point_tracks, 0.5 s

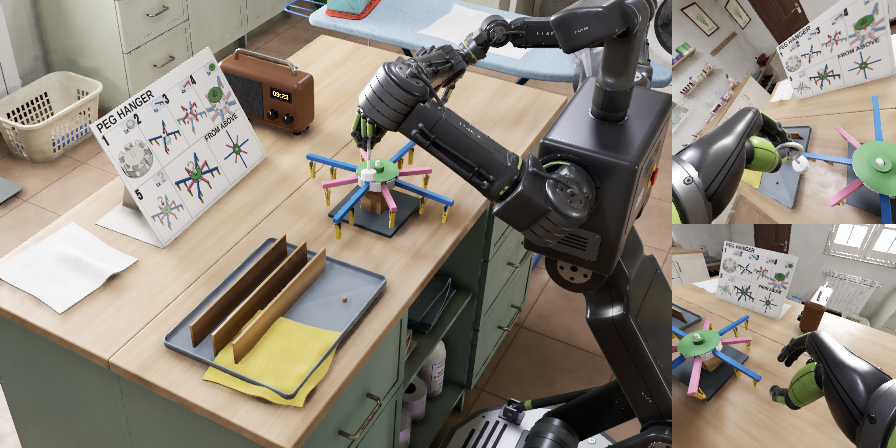R 217 -287 2036, -26 95 17, -93 -29 23, 38, tips 15 20 124, 24 73 125, 7 74 125, -9 40 66, -21 39 60. L 66 -162 1743, -19 80 57, 98 9 19, 0, tips 15 -44 122, 24 -51 124, 6 -52 123, -10 -43 56, -22 -42 51. Base. Camera 1162, 0 -80 -60
0: (441.5, 50.5, 2.016)
1: (439.2, 104.1, 2.029)
2: (415.5, 97.6, 2.043)
3: (0.015, 0.020, 0.124)
4: (0.024, 0.073, 0.125)
5: (0.007, 0.074, 0.125)
6: (-0.009, 0.040, 0.066)
7: (-0.021, 0.039, 0.060)
10: (380.9, 89.7, 1.674)
11: (372.7, 143.1, 1.745)
12: (363.0, 142.0, 1.741)
13: (0.015, -0.044, 0.122)
14: (0.024, -0.051, 0.124)
15: (0.006, -0.052, 0.123)
16: (-0.010, -0.043, 0.056)
17: (-0.022, -0.042, 0.051)
base: (0.000, 0.000, 0.000)

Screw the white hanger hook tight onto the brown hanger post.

0: (441.4, 50.6, 2.016)
1: (439.2, 104.2, 2.029)
2: (415.3, 97.7, 2.043)
6: (-0.009, 0.041, 0.066)
7: (-0.021, 0.039, 0.059)
10: (392.2, 67.7, 1.741)
11: (380.1, 120.6, 1.807)
12: (371.5, 120.0, 1.799)
13: (0.017, -0.054, 0.119)
14: (0.022, -0.045, 0.122)
15: (0.005, -0.049, 0.122)
16: (-0.011, -0.043, 0.056)
17: (-0.021, -0.042, 0.051)
